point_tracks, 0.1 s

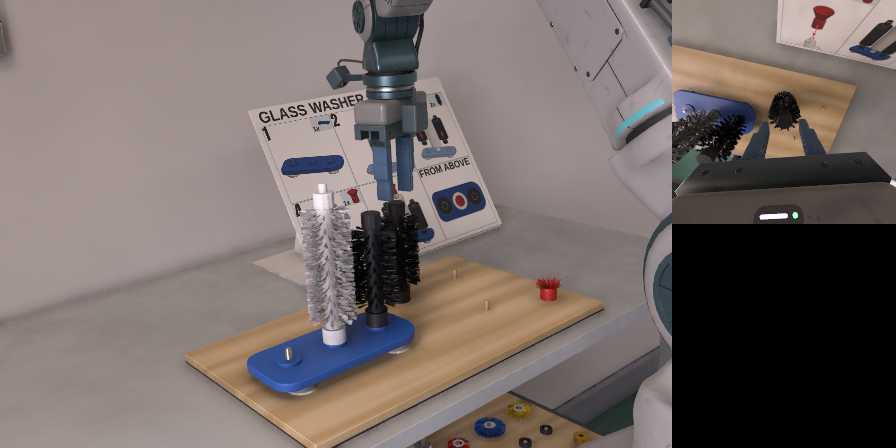R 80 -50 1017, 7 95 30, 57 -28 77, 42. Camera 434, -7 -95 -29
0: (390.0, 96.0, 0.981)
1: (382.4, 191.5, 0.993)
2: (406.0, 180.2, 1.040)

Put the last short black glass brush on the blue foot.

0: (390.7, 107.3, 0.987)
1: (383.7, 202.1, 0.997)
2: (405.9, 190.5, 1.046)
